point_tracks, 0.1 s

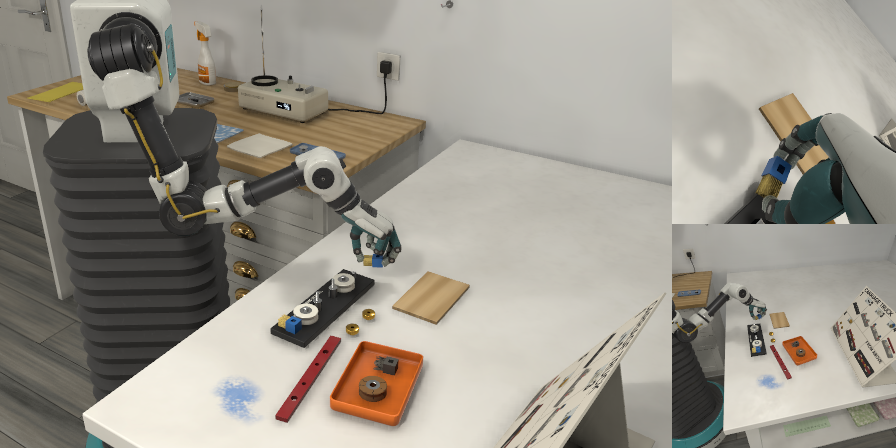R 80 70 1484, 0 88 48, 99 6 -10, 37, tips 15 20 124, 23 72 126, 7 71 126, -10 42 56, -21 41 51. Base. Camera 825, 1 -88 -47
0: (374.6, 205.3, 1.427)
1: (359.4, 255.2, 1.487)
2: (386.3, 256.9, 1.481)
3: (0.015, 0.020, 0.124)
4: (0.023, 0.072, 0.126)
5: (0.007, 0.071, 0.126)
6: (-0.010, 0.042, 0.056)
7: (-0.021, 0.041, 0.051)
base: (0.000, 0.000, 0.000)

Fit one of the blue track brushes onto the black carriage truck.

0: (366.4, 204.9, 1.427)
1: (355.0, 254.4, 1.489)
2: (374.4, 257.3, 1.479)
3: (0.016, 0.033, 0.122)
4: (0.023, 0.064, 0.125)
5: (0.006, 0.064, 0.123)
